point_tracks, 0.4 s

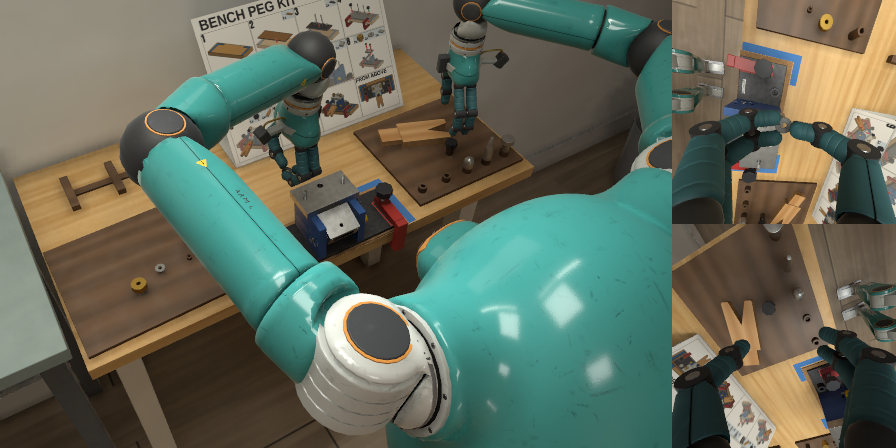R 225 -216 1245, -2 66 75, 17 75 -64, 76, tips 0 -47 146, 12 46 147, -12 46 147. L -84 -88 1092, -20 64 74, -63 -66 41, 7, tips 0 14 129, 12 -11 131, -12 -9 130. Base. Camera 934, 3 -66 -75
0: (462.1, 59.1, 1.154)
1: (444.4, 96.3, 1.276)
2: (458.8, 127.8, 1.214)
3: (0.000, -0.047, 0.146)
4: (0.012, 0.046, 0.147)
5: (-0.012, 0.046, 0.147)
10: (297.0, 116.9, 1.003)
11: (281.0, 166.0, 1.097)
12: (290.6, 176.1, 1.086)
13: (0.000, 0.014, 0.129)
14: (0.012, -0.011, 0.131)
15: (-0.012, -0.009, 0.130)
base: (0.000, 0.000, 0.000)

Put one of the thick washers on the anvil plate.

0: (462.1, 59.4, 1.155)
1: (444.4, 96.6, 1.277)
2: (458.9, 128.2, 1.215)
10: (353.7, 116.0, 1.041)
11: (331.3, 163.3, 1.134)
12: (336.8, 171.3, 1.124)
13: (0.000, 0.010, 0.127)
14: (0.012, -0.007, 0.129)
15: (-0.012, -0.008, 0.130)
